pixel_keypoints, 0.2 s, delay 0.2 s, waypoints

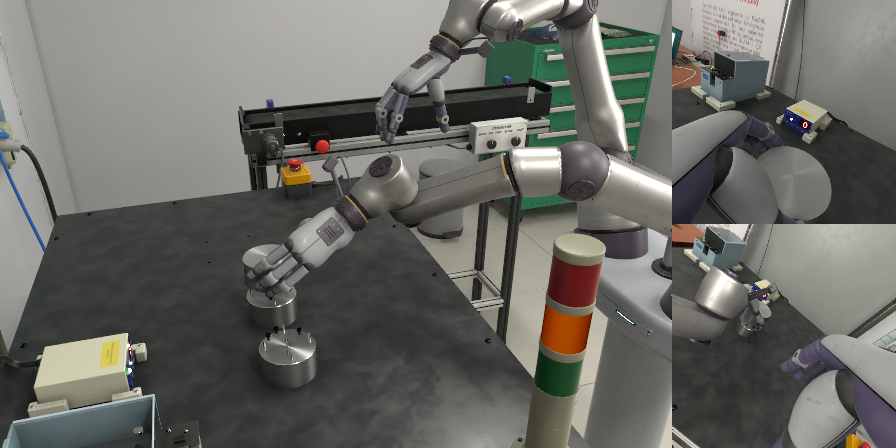R 158 -185 1194, 3 89 45, -94 18 -29, 106, tips 16 -12 136, 28 115 137, 6 116 138, -18 116 134. L -111 70 1046, -67 48 57, 39 -43 82, 81, tips 17 -4 137, 27 -102 138, 5 -102 138, -16 -97 134. Camera 633, -3 -89 -45

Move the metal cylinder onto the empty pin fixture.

R580268500 L480511500448542495424578506t505465496i499519501m500512499r500503500
